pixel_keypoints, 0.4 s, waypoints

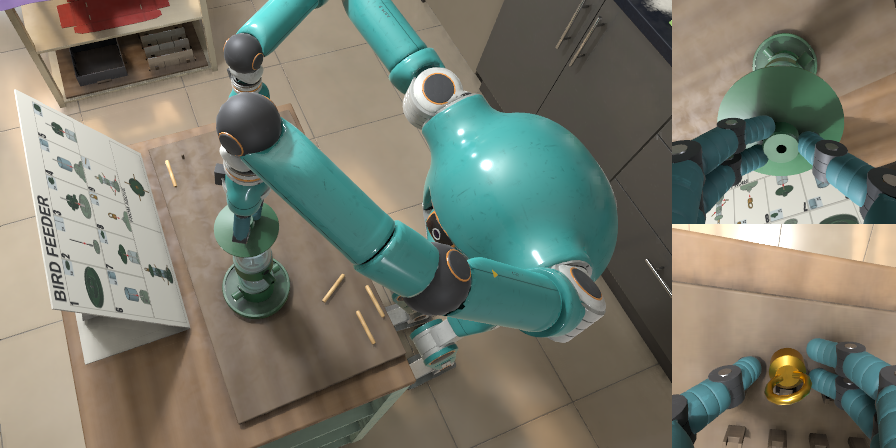R -186 -206 1219, -6 47 88, 83 -47 31, 31, tips 0 -24 145, 12 23 147, -12 24 147. L -134 -6 816, -16 45 88, -11 88 -46, 16, tips 0 17 146, 12 -14 146, -12 -18 146. Base. Camera 1019, 7 -47 -88

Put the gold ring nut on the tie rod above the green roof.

R412308501408367502424356499t500506500i500492500m500493500 L412446530410513531413495522t500490497i500504498m500511496
